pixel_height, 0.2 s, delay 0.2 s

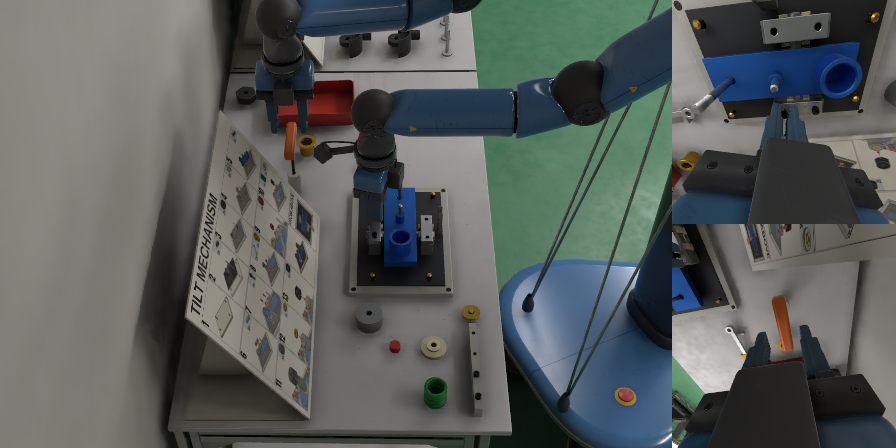R -126 1118 1267, 0 100 0, -100 0 3, 40. L 21 1215 1142, 0 100 0, -31 0 -95, 9. Base. Camera 1286, -3 74 68, 100 4 0

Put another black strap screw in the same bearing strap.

R288123169 L374213065500502500491 B500500500
